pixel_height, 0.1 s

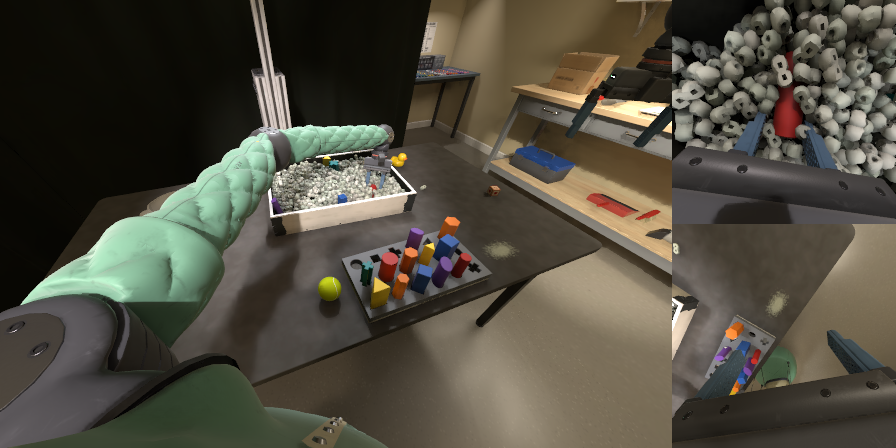R 592 195 493, 0 100 0, 91 0 -41, 110. L 162 548 828, -11 93 -35, -95 0 32, 47. Base. Head 24 42. Camera 594, 0 68 73, 100 1 0

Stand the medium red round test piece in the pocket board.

R605135399500500500500 L373187044 B500500500
